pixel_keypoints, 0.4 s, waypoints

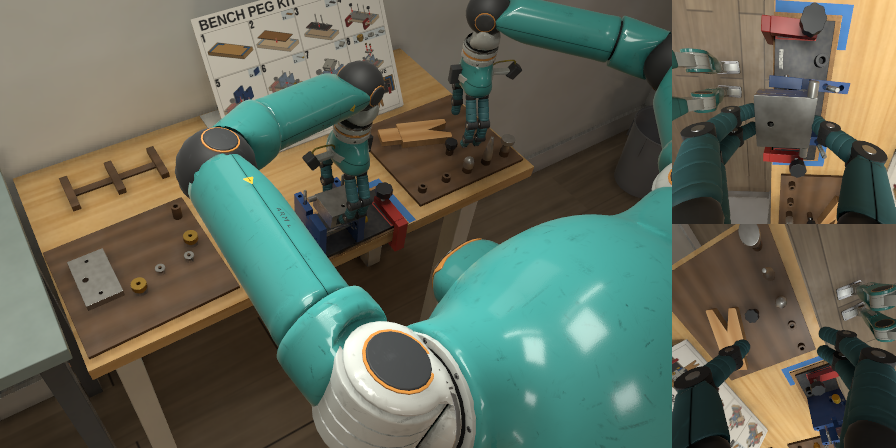R 243 -192 1227, -2 66 75, 17 74 -64, 76, tips 0 -47 146, 12 46 147, -12 46 147. L 5 -40 1110, -13 70 70, -51 -65 55, 55, tips 0 36 145, 12 -35 146, -12 -35 147. Base. Camera 934, 3 -66 -75

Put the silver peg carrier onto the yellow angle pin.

R637271500618324501634376498t500500500i500500500 L508390502493452501511485509t500473492i500522495m500522495 B500500500
